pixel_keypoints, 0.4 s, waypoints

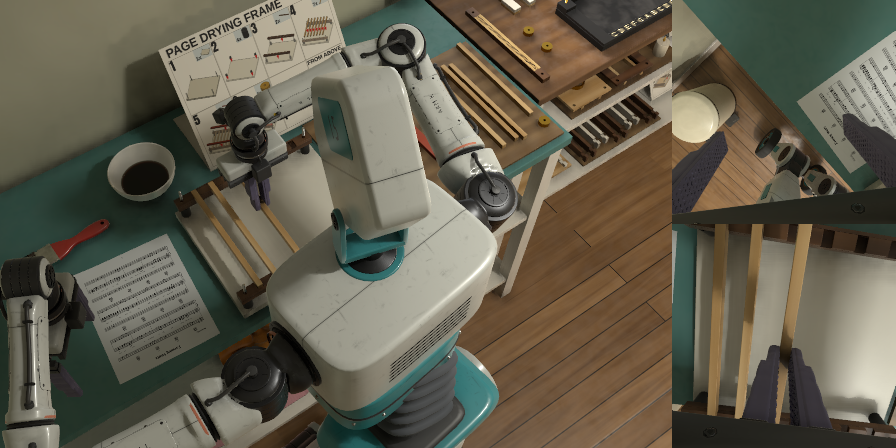R -155 -48 1593, 2 54 84, 83 -48 29, 11. L -437 220 1328, 2 55 84, -2 -84 55, 128. Base. Camera 1438, -2 -55 -84

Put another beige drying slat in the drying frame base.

R414417502415473502425466501 L223644500 B500500500
